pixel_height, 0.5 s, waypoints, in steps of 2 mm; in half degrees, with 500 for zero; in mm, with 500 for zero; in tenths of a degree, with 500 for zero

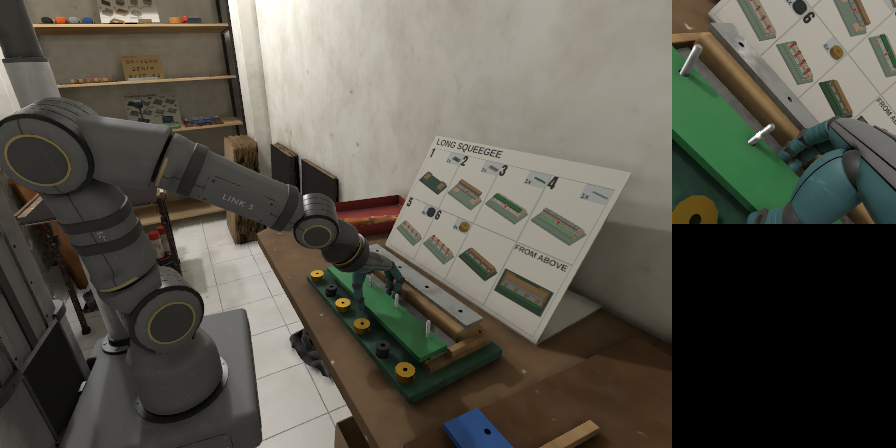R 55 384 531, 3 100 2, 88 -4 47, 48, tips 12 9 104, 18 69 106, 3 69 106. Base. Camera 1280, -2 40 91, 100 5 0

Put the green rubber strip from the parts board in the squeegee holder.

R377284461500500501512t500495500i500505500m500507500
